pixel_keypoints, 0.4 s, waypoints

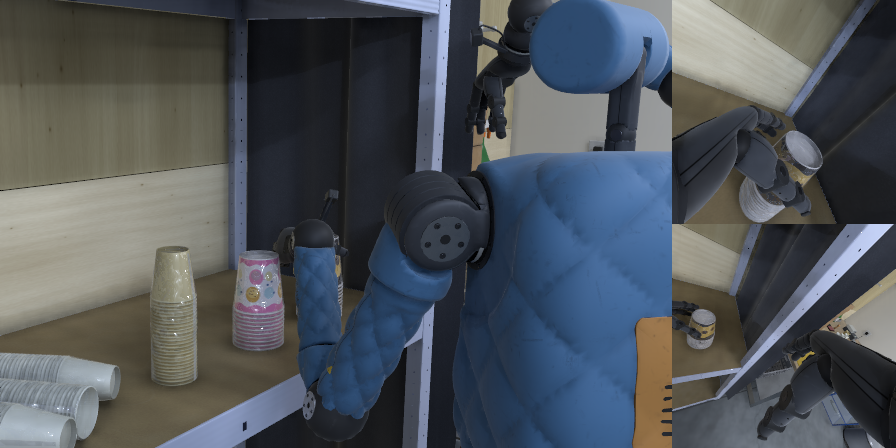R 269 -169 1369, -3 98 19, -20 -20 96, 96, tips 17 -13 122, 29 106 123, 6 107 125, -18 107 121. L -40 49 1504, 45 24 86, 87 8 -48, 96, tips 17 13 122, 29 -106 123, 6 -107 125, -18 -107 121. Camera 481, 3 -98 -19

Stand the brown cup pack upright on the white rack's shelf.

R654254500 L458420477516452478463446479t500500500i500500500m500499500r501501500
